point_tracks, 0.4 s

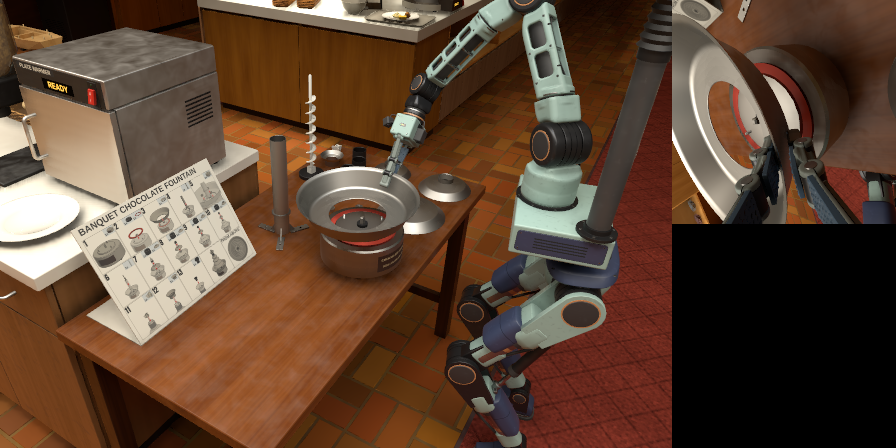R 144 -119 1522, -38 93 -1, 42 18 89, 11. Base. Camera 923, 1 -84 -54
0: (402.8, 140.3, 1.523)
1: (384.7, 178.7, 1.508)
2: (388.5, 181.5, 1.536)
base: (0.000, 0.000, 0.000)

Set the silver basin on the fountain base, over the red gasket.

0: (406.8, 139.4, 1.543)
1: (389.3, 177.5, 1.530)
2: (391.6, 179.5, 1.548)
